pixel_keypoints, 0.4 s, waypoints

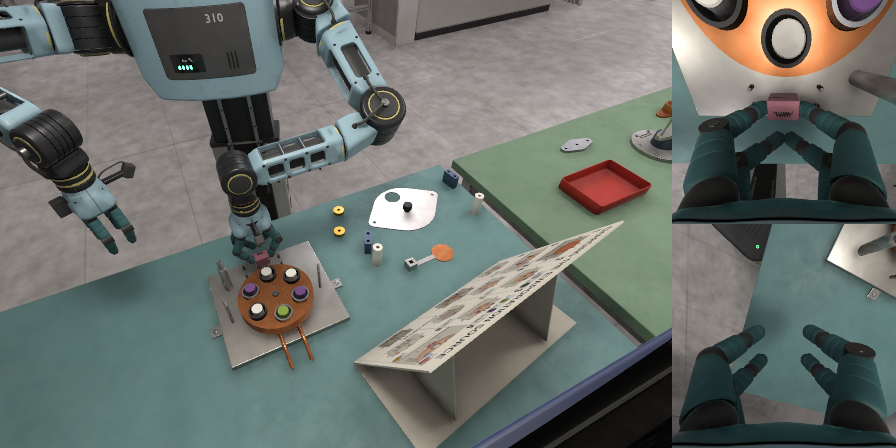R -429 22 726, 3 69 72, 74 47 -48, 38, tips 18 -27 131, 19 27 131, -19 28 131, -19 -27 131. L -177 59 852, 3 69 72, -91 32 -27, 27, tips 19 21 130, 19 -22 131, -19 -6 127, -19 8 127. Base. Camera 1555, -3 -69 -72

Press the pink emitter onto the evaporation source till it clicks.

R247446500272504502288527498i500501500m500500500r500500500 L409483502415542505428535499t500482494i500531486m500514493r500486493 B500500500
